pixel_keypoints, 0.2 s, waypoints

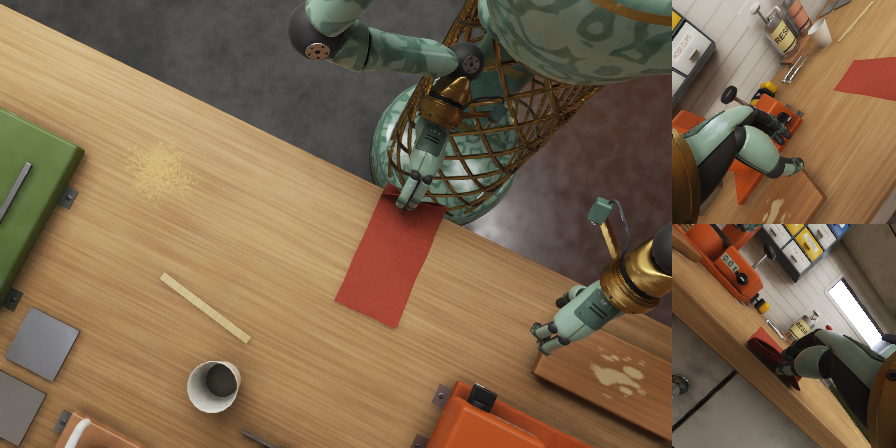R 111 -43 936, -23 60 76, -34 68 -65, 0, tips 12 45 103, 17 57 106, 3 59 106. L 273 117 802, -3 15 99, 64 -76 14, 31, tips 13 -18 104, 18 -61 105, 3 -61 105. Camera 936, -1 -11 -99

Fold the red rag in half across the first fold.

R602370500575451498572461501t502509497i500491497m500496499 L754635500726611501701662500t500501499i500500500m500499500
